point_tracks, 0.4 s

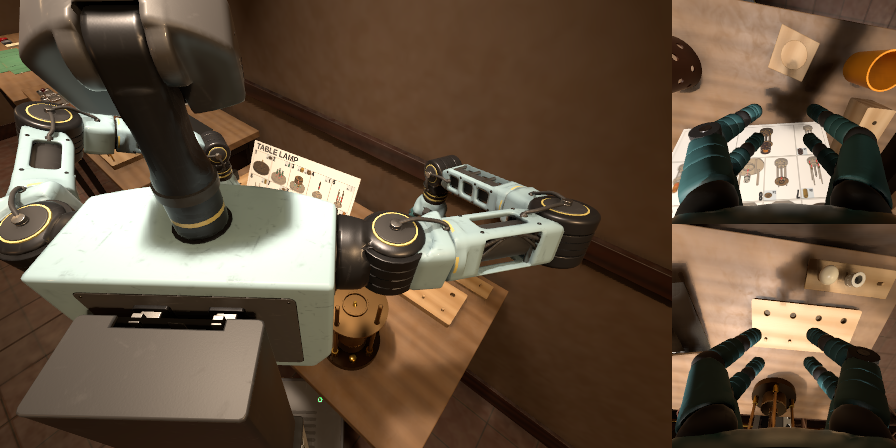R 252 24 901, -2 69 72, 83 41 -37, 46, tips 19 -31 131, 19 31 131, -19 31 131, -19 -31 131. L -319 -44 945, -4 68 73, -83 -43 35, 45, tips 19 31 131, 19 -30 131, -19 -31 131, -19 31 131. Base. Camera 857, 2 -69 -72
0: (431.6, 200.8, 0.814)
1: (411.0, 226.4, 0.913)
2: (432.1, 236.0, 0.889)
3: (0.019, -0.031, 0.131)
4: (0.019, 0.031, 0.131)
5: (-0.019, 0.031, 0.131)
6: (-0.019, -0.031, 0.131)
10: (222.2, 178.0, 0.857)
11: (223.6, 204.4, 0.957)
12: (238.8, 213.2, 0.934)
13: (0.019, 0.031, 0.131)
14: (0.019, -0.030, 0.131)
15: (-0.019, -0.031, 0.131)
16: (-0.019, 0.031, 0.131)
base: (0.000, 0.000, 0.000)

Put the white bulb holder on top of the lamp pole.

0: (434.8, 202.4, 0.819)
1: (414.8, 229.1, 0.914)
2: (434.0, 236.9, 0.894)
3: (0.019, -0.026, 0.131)
4: (0.019, 0.027, 0.131)
5: (-0.019, 0.026, 0.131)
6: (-0.019, -0.026, 0.131)
10: (222.2, 178.0, 0.857)
11: (223.5, 204.4, 0.957)
12: (238.8, 213.2, 0.934)
13: (0.019, 0.030, 0.131)
15: (-0.019, -0.030, 0.131)
base: (0.000, 0.000, -0.001)
